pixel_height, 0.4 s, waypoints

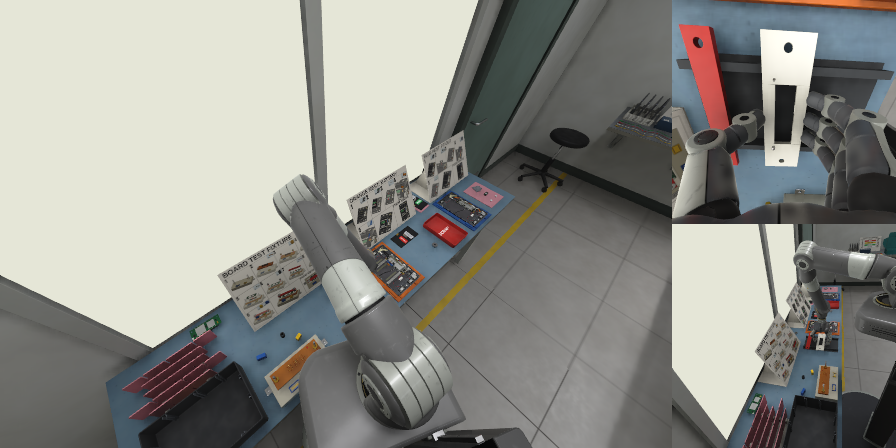R 94 1024 469, 0 100 0, 64 0 -77, 50, tips 0 -37 175, 30 36 178, 0 36 178, -30 36 178. Base. Camera 1060, 0 76 65, 100 0 0

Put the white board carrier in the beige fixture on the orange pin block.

R357293042500501500485t500531489i500481495m500481495r500481495 B500500500
